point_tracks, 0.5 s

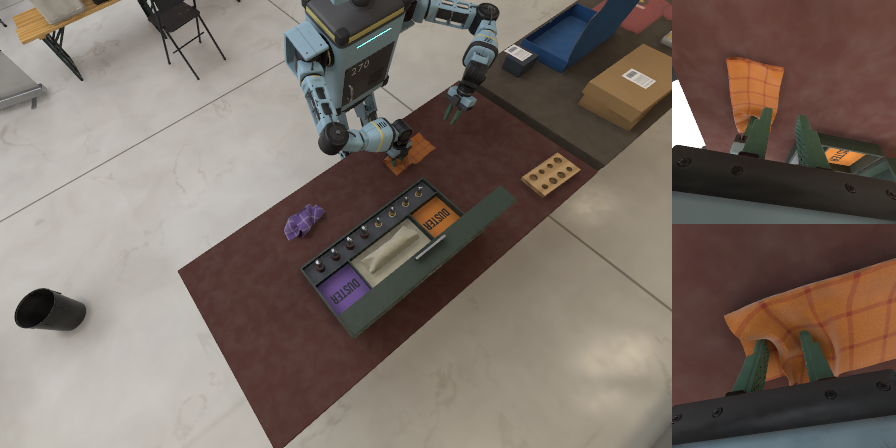R 289 -293 1492, 11 43 89, 79 -58 18, 37. L 491 -452 1373, -19 61 77, 60 69 -40, 28. Base. Camera 2036, -9 -45 -89
0: (398.4, 143.7, 1.385)
1: (392.0, 163.8, 1.487)
2: (401.3, 157.2, 1.497)
10: (462.6, 92.3, 1.281)
11: (453.0, 121.3, 1.363)
12: (444.6, 115.1, 1.383)
base: (0.000, 0.000, 0.000)

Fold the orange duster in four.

0: (396.9, 145.0, 1.385)
1: (389.7, 165.7, 1.486)
2: (400.6, 157.8, 1.498)
10: (462.5, 92.5, 1.281)
11: (452.9, 121.4, 1.363)
12: (444.6, 115.2, 1.383)
